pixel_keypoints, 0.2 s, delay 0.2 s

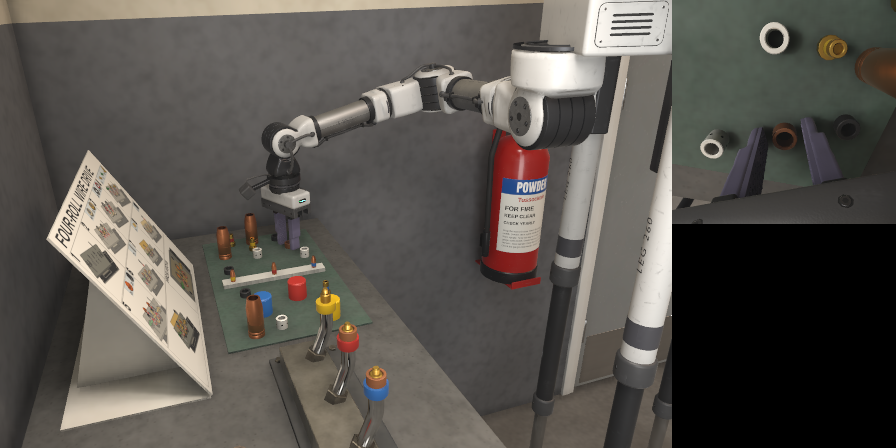R -104 37 1175, 3 92 38, -70 -25 67, 32. Base. Camera 494, -3 -92 -38

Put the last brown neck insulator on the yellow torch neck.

R449446500458528503445519499
